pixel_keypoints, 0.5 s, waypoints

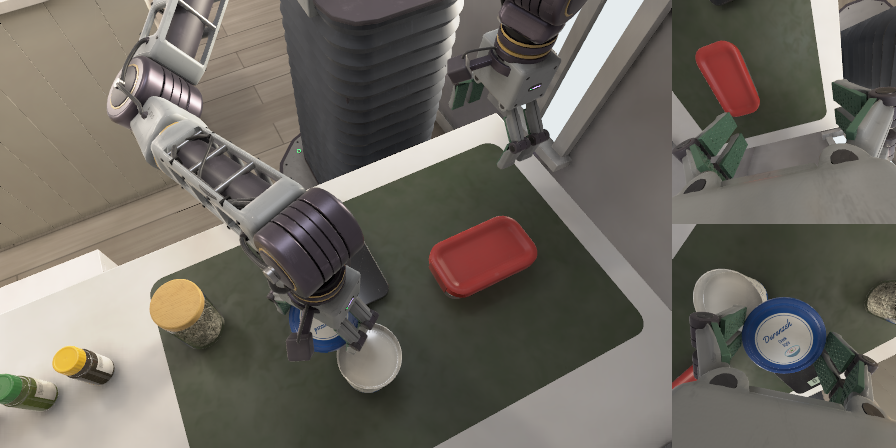R -16 125 583, 3 47 88, -86 -43 26, 96. L 223 -137 629, 3 48 88, -42 -79 45, 112. Camera 712, -4 -48 -88

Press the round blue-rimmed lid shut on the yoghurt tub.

R535648467567716473498657470 L676261500
